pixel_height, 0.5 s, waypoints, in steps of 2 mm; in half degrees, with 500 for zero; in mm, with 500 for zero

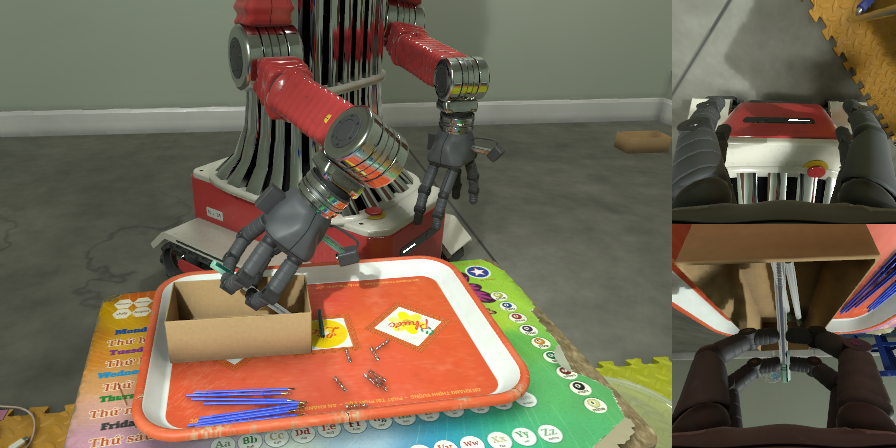R -119 381 609, -66 74 -9, 13 0 -99, 4, tips 18 -11 130, 18 9 129, -18 10 130, -18 -10 129. L 211 437 987, 0 100 1, -61 0 -80, 126, tips 18 74 147, 18 -74 147, -18 -74 147, -18 74 147. Camera 703, 1 43 90, 100 -1 0

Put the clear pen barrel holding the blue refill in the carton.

R232286162500500500502t500499500i500501500m500501500r500499500
